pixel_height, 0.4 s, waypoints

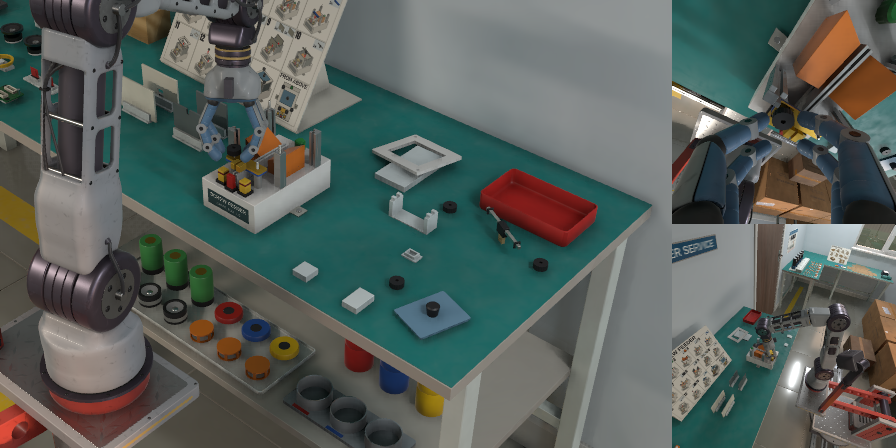R -155 979 1530, -2 96 -26, 100 0 -7, 30, tips 18 -23 147, 18 23 146, -18 23 146, -18 -23 146. Base. Camera 1100, 1 59 80, 100 -2 0

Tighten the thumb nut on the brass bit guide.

R236148121500442500501t500500500i500500500m500500500r500500500 B500500500
